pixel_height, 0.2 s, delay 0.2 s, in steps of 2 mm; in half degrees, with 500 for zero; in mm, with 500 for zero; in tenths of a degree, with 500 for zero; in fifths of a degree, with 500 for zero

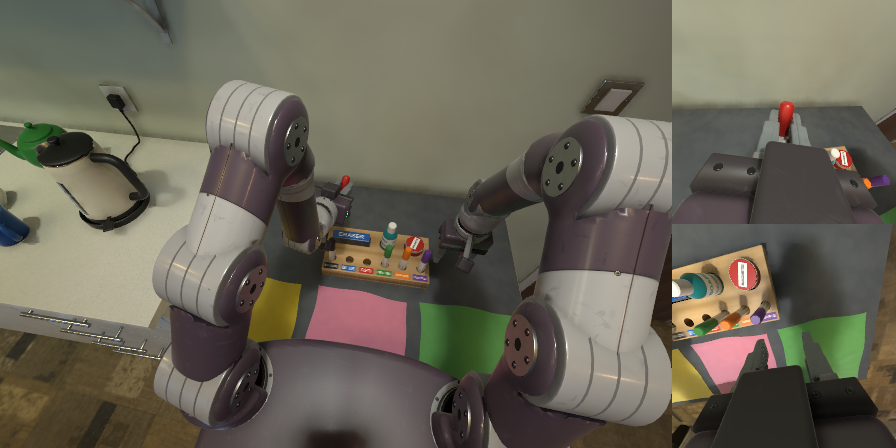R 269 633 350, 0 100 4, 98 1 -18, 50. L 19 563 507, 37 37 85, 92 0 -39, 17. Base. Head 10 55. Camera 1613, 0 82 58, 100 0 0

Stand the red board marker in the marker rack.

R449257490 L359197532527498489483 B500500500
